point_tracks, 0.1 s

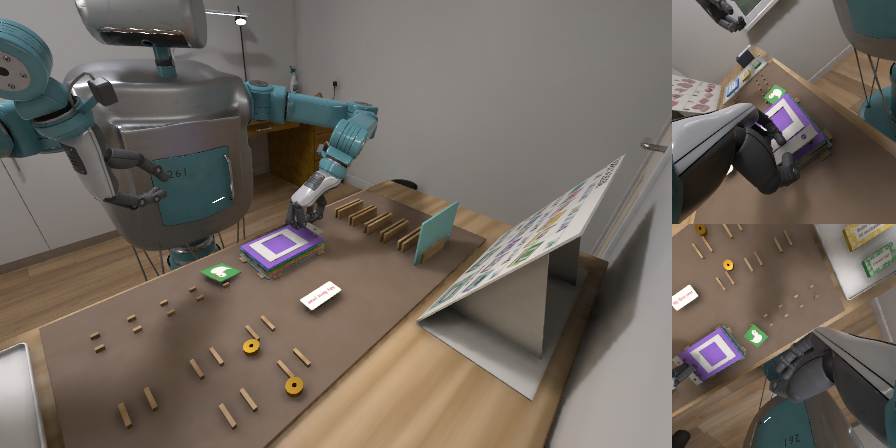R -300 -67 514, 40 5 92, -31 95 9, 12, tips 15 33 124, 21 61 125, 4 60 126. L -69 7 716, -7 82 57, 70 -36 61, 6, tips 18 -31 107, 18 -61 108, 6 -45 63. Base. Camera 1230, 4 -86 -52
0: (73.8, 168.5, 0.405)
1: (160.4, 174.5, 0.513)
2: (155.4, 192.6, 0.516)
3: (0.015, 0.033, 0.124)
4: (0.021, 0.061, 0.125)
5: (0.004, 0.060, 0.126)
10: (306.2, 180.2, 0.648)
11: (309.8, 224.0, 0.724)
12: (301.2, 228.1, 0.708)
13: (0.018, -0.031, 0.107)
14: (0.018, -0.061, 0.108)
15: (0.006, -0.045, 0.063)
base: (0.000, 0.000, 0.000)

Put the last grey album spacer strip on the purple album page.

0: (73.7, 168.5, 0.405)
1: (160.4, 174.6, 0.513)
2: (155.4, 192.6, 0.516)
4: (0.021, 0.060, 0.125)
5: (0.004, 0.061, 0.126)
10: (306.6, 180.9, 0.650)
11: (309.0, 225.0, 0.724)
12: (302.6, 228.2, 0.712)
13: (0.018, -0.035, 0.104)
14: (0.019, -0.056, 0.106)
